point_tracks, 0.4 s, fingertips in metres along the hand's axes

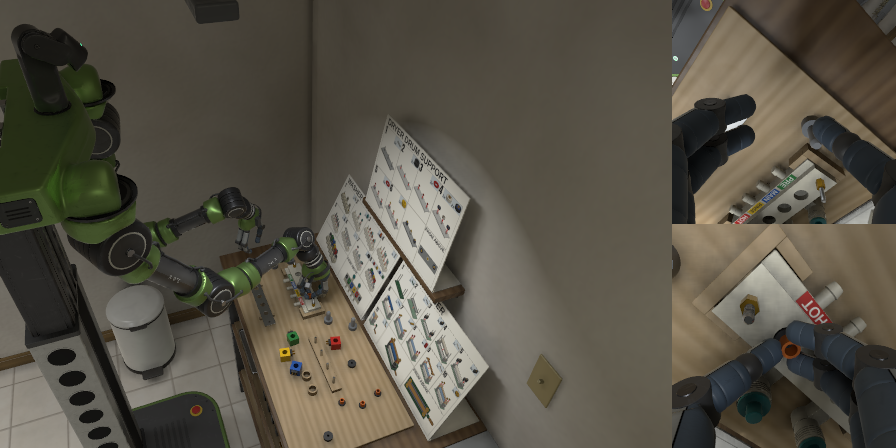R -82 230 1733, -17 74 65, -96 -27 6, 1, tips 0 -9 144, 12 10 147, -12 9 146. L -287 68 1806, -3 76 64, 54 -53 65, 39, tips 0 29 146, 12 -27 146, -12 -27 146. Base. Camera 1353, 4 -76 -65
0: (315.2, 267.9, 1.655)
1: (313.2, 293.8, 1.732)
2: (307.0, 292.0, 1.734)
3 thumb: (0.000, -0.009, 0.144)
4 index: (0.012, 0.010, 0.147)
5 middle: (-0.012, 0.009, 0.146)
10: (248.5, 215.9, 1.729)
11: (256.6, 238.3, 1.825)
12: (245.6, 247.8, 1.787)
13 thumb: (0.000, 0.029, 0.146)
14 index: (0.012, -0.027, 0.146)
15 middle: (-0.012, -0.027, 0.146)
base: (0.000, 0.000, 0.000)

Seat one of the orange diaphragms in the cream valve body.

0: (315.8, 268.5, 1.658)
1: (313.1, 294.4, 1.736)
2: (307.3, 292.7, 1.737)
3 thumb: (0.000, -0.007, 0.144)
4 index: (0.012, 0.008, 0.146)
5 middle: (-0.012, 0.008, 0.146)
10: (248.6, 215.9, 1.729)
11: (256.7, 238.3, 1.825)
12: (245.7, 247.8, 1.787)
14 index: (0.012, -0.028, 0.147)
15 middle: (-0.012, -0.028, 0.147)
